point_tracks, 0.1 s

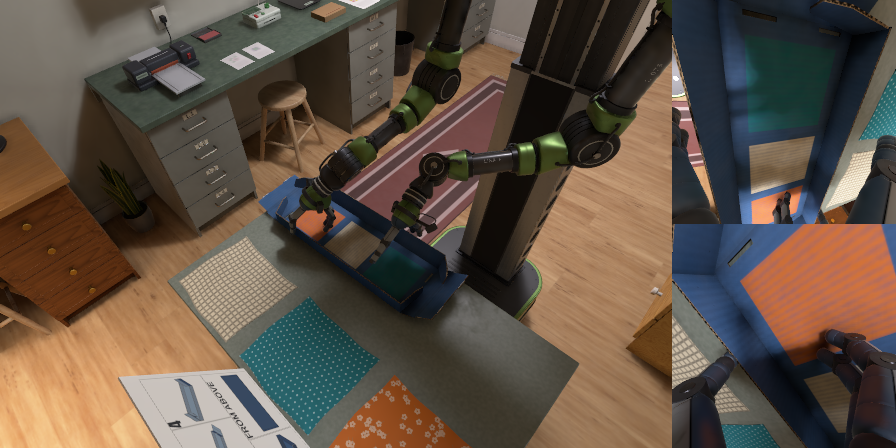R -75 10 1199, -16 69 70, 92 -15 35, 85, tips 0 -54 146, 12 52 145, -12 44 147. L 160 67 1092, -17 80 58, -66 34 -67, 126, tips 0 103 127, 12 -103 128, -12 -102 129. Base. Camera 950, -7 -64 -77
0: (314.8, 196.4, 1.114)
1: (292.8, 229.0, 1.180)
2: (326.3, 223.7, 1.217)
3: (0.000, -0.054, 0.146)
4: (0.012, 0.052, 0.145)
5: (-0.012, 0.044, 0.147)
10: (406.0, 211.7, 1.023)
11: (378.0, 258.5, 1.043)
12: (408.6, 237.9, 1.141)
13: (0.000, 0.103, 0.127)
14: (0.012, -0.103, 0.128)
15: (-0.012, -0.102, 0.129)
base: (0.000, 0.000, 0.000)

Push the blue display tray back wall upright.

0: (316.6, 197.3, 1.127)
1: (293.2, 229.2, 1.190)
2: (327.3, 224.8, 1.230)
3: (0.000, -0.052, 0.146)
4: (0.012, 0.053, 0.147)
5: (-0.012, 0.052, 0.147)
10: (405.2, 211.9, 1.022)
11: (377.2, 258.7, 1.043)
12: (407.9, 238.1, 1.140)
14: (0.012, -0.102, 0.129)
15: (-0.012, -0.103, 0.128)
